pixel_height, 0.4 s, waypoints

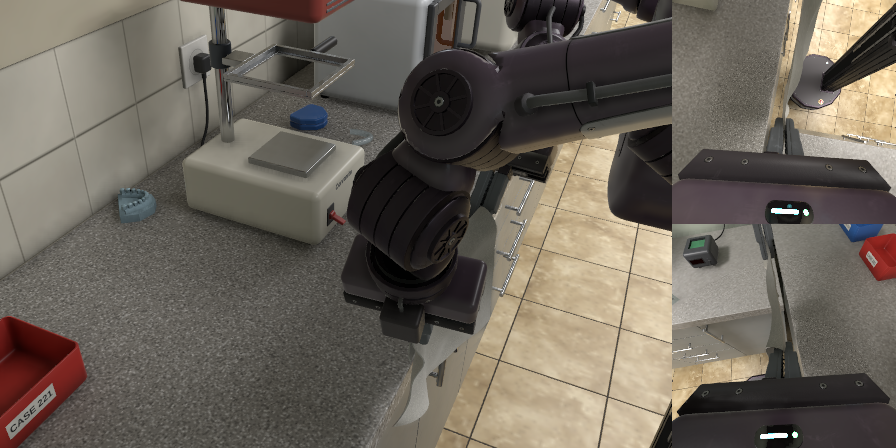R 176 442 646, -36 71 -60, -85 0 52, 2. L 85 437 458, 15 91 39, 94 0 -35, 3. Camera 647, 1 57 82, 100 -2 0

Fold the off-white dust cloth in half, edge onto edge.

R453231186506510494498 L399334197500483501497
